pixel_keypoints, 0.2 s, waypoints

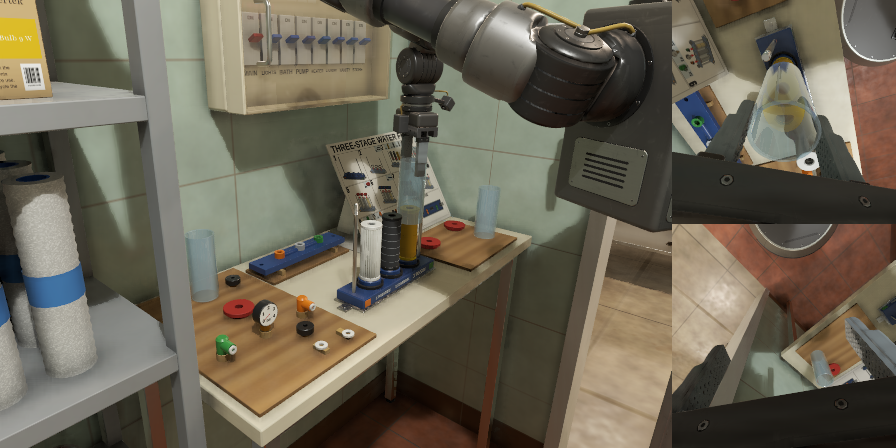R 576 -268 930, -1 94 34, -95 10 -30, 110. L 166 -122 1038, -1 94 34, 29 32 -90, 56. Base. Camera 481, 1 -94 -34

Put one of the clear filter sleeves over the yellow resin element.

R808193500 L576392528579479532566466524 B500500500
